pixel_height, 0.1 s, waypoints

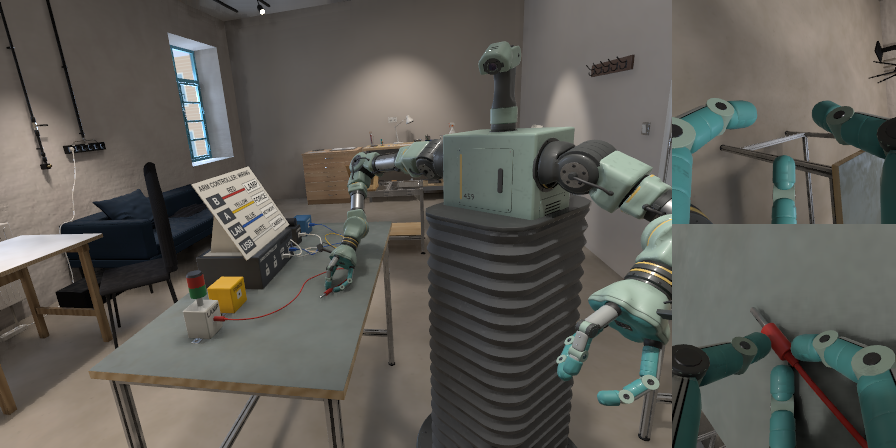R -61 529 1146, -43 63 -65, 34 78 53, 17, tips 0 -19 146, 14 7 145, -14 6 145. L 297 357 430, -72 62 -31, -56 -79 -25, 46, tips 0 31 147, 26 -15 146, -27 -15 146. Base. Camera 546, -2 27 96, 100 9 0

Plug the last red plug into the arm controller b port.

R331286014501500500491t500500500i484492492m516492492 L581375189499500500500t500500500i500501500m500500500 B500500500
